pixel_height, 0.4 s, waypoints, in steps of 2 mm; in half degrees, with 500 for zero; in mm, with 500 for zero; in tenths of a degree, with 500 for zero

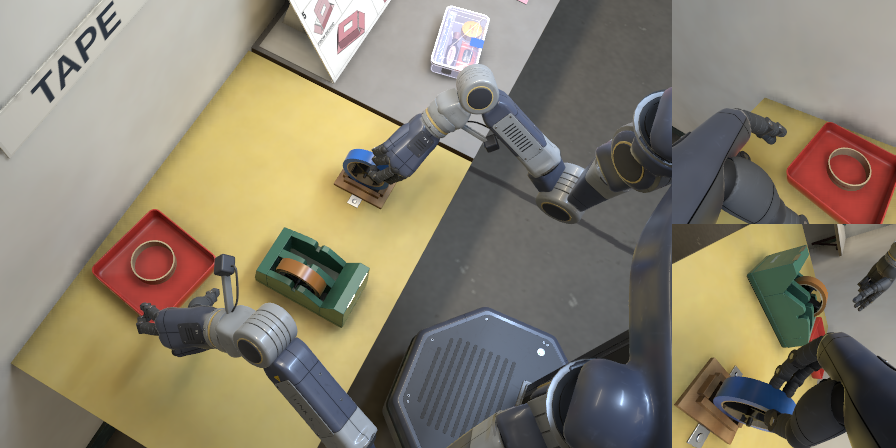R 148 1132 606, -48 84 26, -47 0 -88, 18, tips 15 27 124, 25 60 125, 6 61 125, -9 40 59, -21 39 54. L -195 1073 313, -17 82 55, 95 0 31, 96, tips 15 9 124, 24 -103 125, 6 -103 126, -10 -40 66, -21 -39 60. Base. Camera 2042, 5 92 39, 100 -5 0

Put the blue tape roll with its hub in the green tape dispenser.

R381157478500500500485t503529490i497486495m499488494r499502497l500502497 L179302484500500500499t500500501i500500500m500500500r500500500l500500500 B500500500
